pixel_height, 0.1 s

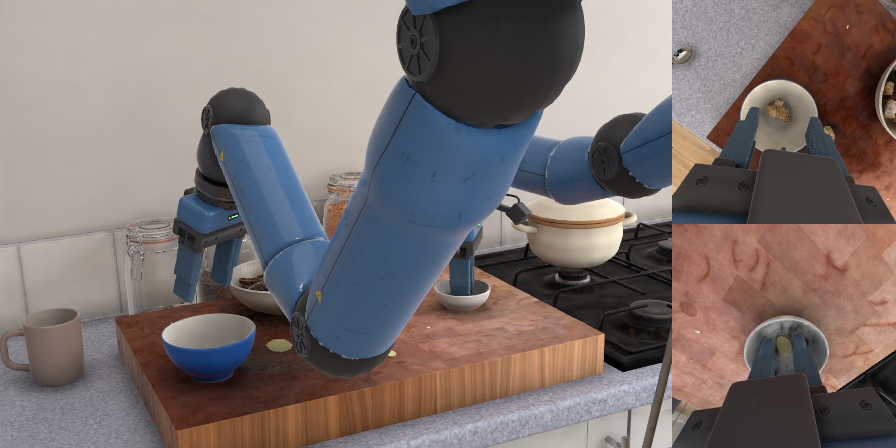R 170 477 1309, 0 100 0, 29 0 96, 22. L -183 373 1104, -27 94 21, 60 0 80, 55. Camera 558, -1 27 96, 100 4 0

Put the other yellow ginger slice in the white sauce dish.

R461287089500500500507 L203280184
